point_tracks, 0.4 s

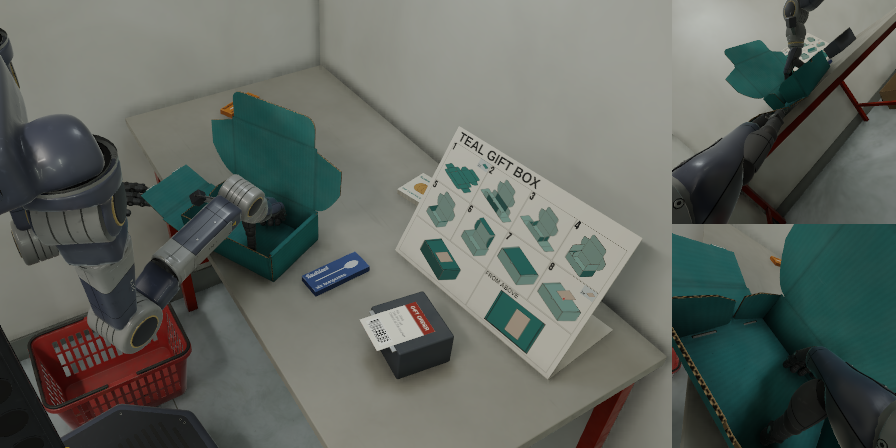R -169 27 1426, 1 74 67, 18 -66 73, 91, tips 14 -8 124, 21 98 125, 4 98 124, -13 100 122, -28 100 105. L -502 0 1528, 49 62 61, -87 43 26, 28, tips 56 -104 74, 27 -143 98, 4 -151 106, -17 -145 97, -39 -123 86. Base. Camera 1774, 0 -75 -66
0: (253.4, 193.4, 1.346)
1: (251.6, 252.7, 1.386)
2: (265.1, 218.8, 1.467)
3: (0.014, -0.008, 0.124)
4: (0.021, 0.098, 0.125)
5: (0.004, 0.098, 0.124)
6: (-0.013, 0.100, 0.122)
7: (-0.028, 0.100, 0.105)
10: (86.6, 190.0, 1.455)
11: (115.5, 227.3, 1.534)
12: (131.3, 218.5, 1.522)
13: (0.056, -0.104, 0.074)
14: (0.027, -0.143, 0.098)
15: (0.004, -0.151, 0.106)
16: (-0.017, -0.145, 0.097)
17: (-0.039, -0.123, 0.086)
base: (0.000, 0.000, 0.000)

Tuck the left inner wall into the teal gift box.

0: (254.2, 199.3, 1.354)
1: (252.1, 257.8, 1.393)
2: (265.1, 225.5, 1.472)
3: (0.015, -0.004, 0.125)
5: (0.004, 0.098, 0.125)
6: (-0.013, 0.099, 0.121)
7: (-0.028, 0.099, 0.105)
10: (90.1, 174.1, 1.448)
11: (118.4, 213.6, 1.524)
12: (133.7, 206.4, 1.508)
13: (0.056, -0.104, 0.075)
14: (0.027, -0.144, 0.095)
15: (0.004, -0.151, 0.105)
16: (-0.017, -0.145, 0.098)
17: (-0.040, -0.122, 0.085)
